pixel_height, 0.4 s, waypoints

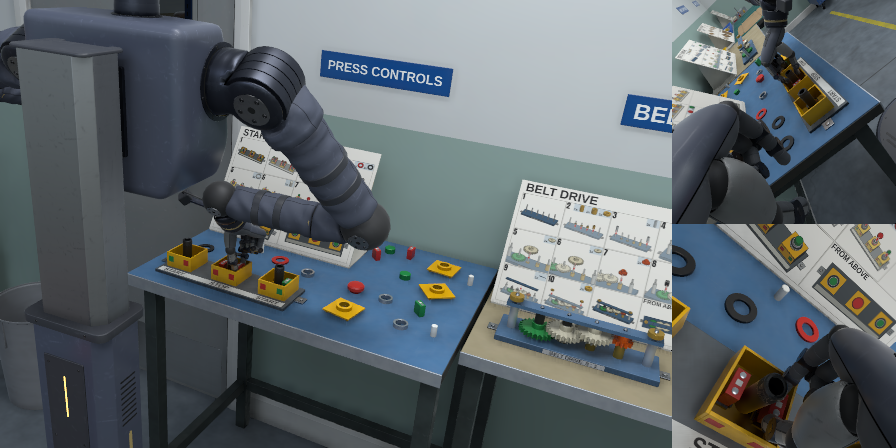R -169 651 1316, 0 100 1, 41 -1 91, 10, tips 15 29 124, 16 63 125, 7 45 63, -10 43 56, -22 42 51. L -525 529 1528, 22 97 -13, -83 26 49, 19, tips 15 -23 125, 15 -70 125, 6 -43 74, -10 -41 66, -22 -39 59. Camera 700, 3 38 93, 100 -8 0

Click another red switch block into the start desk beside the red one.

R239261053500500500490t503526490i505474489m500500500r500500500l501499501 L110171171500500500501t500500500i500501500m500500500r500500499l500500499
